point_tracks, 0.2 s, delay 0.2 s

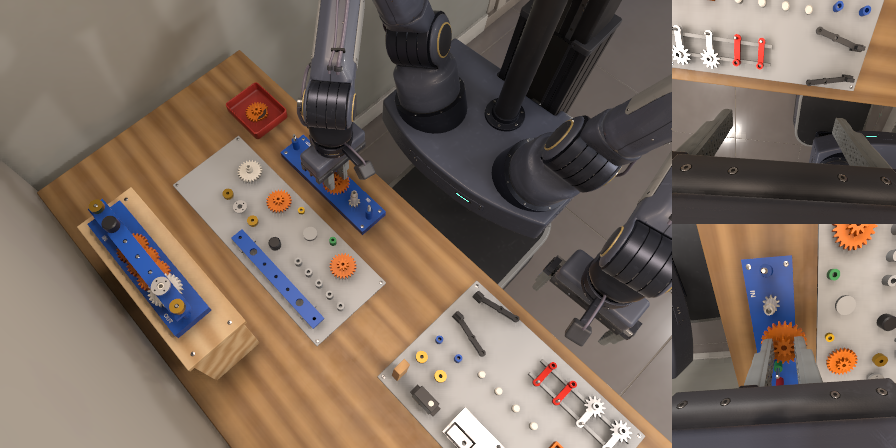R -1 -87 1021, 4 41 91, -73 63 -25, 22. L 360 130 823, 5 40 91, -70 -64 31, 110. Base. Camera 990, -4 -40 -91
0: (331.6, 141.9, 0.911)
1: (342.7, 170.1, 1.026)
2: (326.5, 183.7, 1.015)
10: (604.4, 285.2, 0.714)
11: (536.9, 280.0, 0.844)
12: (609.0, 338.8, 0.803)
base: (0.000, 0.000, 0.000)

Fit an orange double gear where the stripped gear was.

0: (337.9, 141.4, 0.927)
1: (347.5, 169.7, 1.041)
2: (333.2, 181.7, 1.031)
10: (604.3, 285.3, 0.714)
11: (536.8, 280.1, 0.844)
12: (608.9, 339.0, 0.803)
